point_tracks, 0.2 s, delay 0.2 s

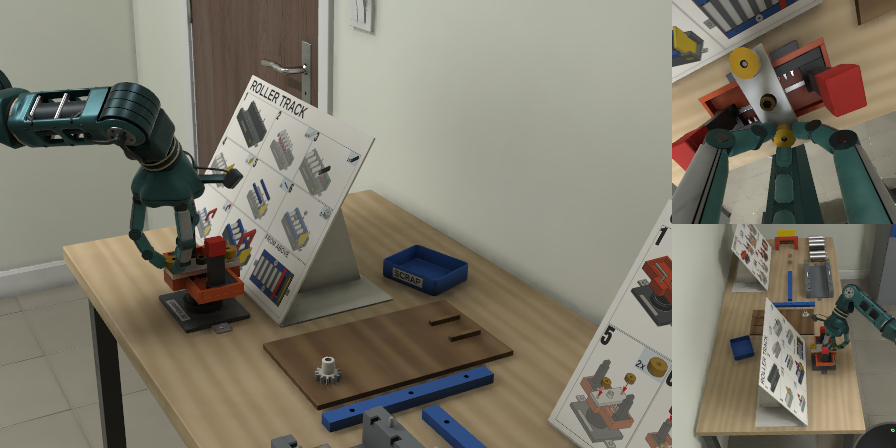R -235 49 1321, -1 92 38, -43 34 -84, 19, tips 0 -19 152, 16 9 152, -14 8 152. Base. Camera 646, 1 -92 -38
0: (166.1, 178.5, 1.275)
1: (178.8, 252.2, 1.337)
2: (163.2, 262.4, 1.305)
3: (0.000, -0.019, 0.152)
4: (0.016, 0.009, 0.152)
5: (-0.014, 0.008, 0.152)
base: (0.000, 0.000, 0.000)

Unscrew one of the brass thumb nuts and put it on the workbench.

0: (167.2, 178.0, 1.276)
1: (177.0, 253.6, 1.332)
2: (167.1, 259.9, 1.312)
3: (0.000, -0.013, 0.150)
4: (0.008, 0.005, 0.149)
5: (-0.007, 0.004, 0.149)
